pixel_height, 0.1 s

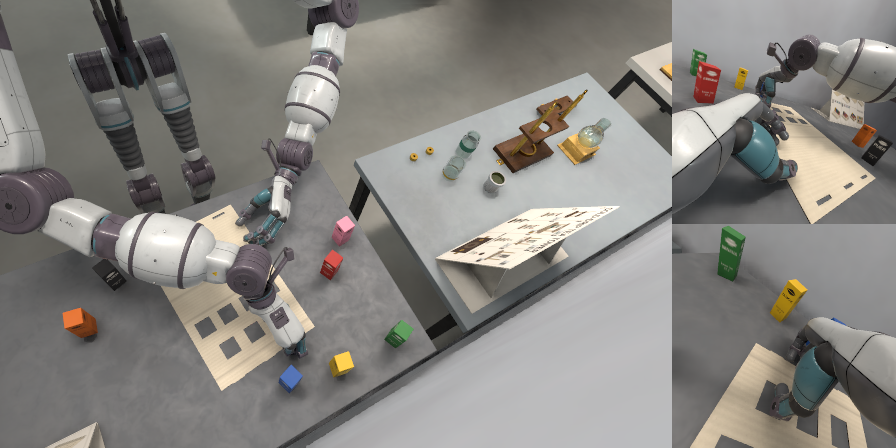R 34 1049 237, 1 100 0, 59 -1 -81, 28, tips 24 24 134, 25 89 135, 8 55 93. L -84 1026 510, -70 49 -51, -46 24 86, 41, tips 24 -28 153, 30 -89 155, 6 -89 155. Base. Camera 1049, 13 88 46, 99 -15 0

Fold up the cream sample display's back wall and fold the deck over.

R284332021490500493484t500505499i501495498m500499496 L246229016501500499503t487504499i500500500m500502500 B500500500
